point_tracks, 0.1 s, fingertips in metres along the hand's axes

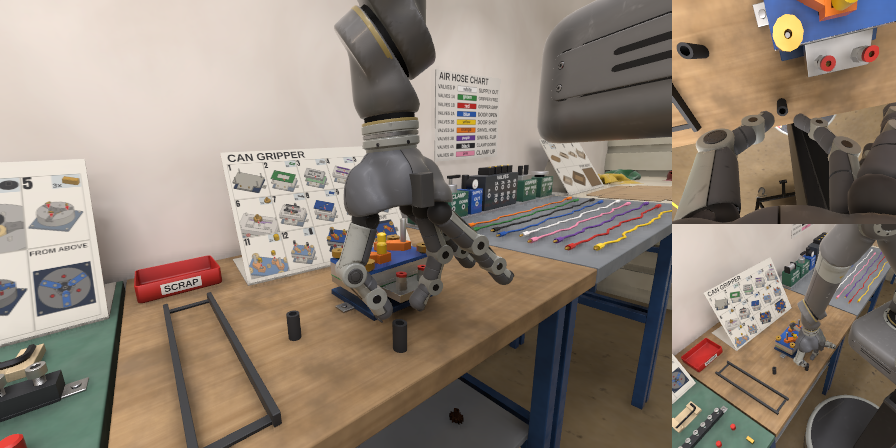R 78 89 366, 11 97 23, 95 -17 28, 26, tips 0 -25 175, 30 124 157, 0 24 178, -30 124 157. Base. Camera 241, -6 -97 -22
0: (393.3, 198.6, 0.338)
1: (382.6, 301.0, 0.359)
2: (416.0, 292.0, 0.372)
3 thumb: (0.000, -0.025, 0.175)
4 index: (0.030, 0.124, 0.157)
5 middle: (0.000, 0.024, 0.178)
6 ring: (-0.030, 0.124, 0.157)
base: (0.000, 0.000, 0.000)

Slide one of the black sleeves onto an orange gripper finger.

0: (393.5, 204.8, 0.341)
1: (380.8, 306.6, 0.361)
2: (417.9, 296.5, 0.375)
3 thumb: (0.000, -0.028, 0.175)
5 middle: (0.000, 0.026, 0.178)
6 ring: (-0.030, 0.125, 0.157)
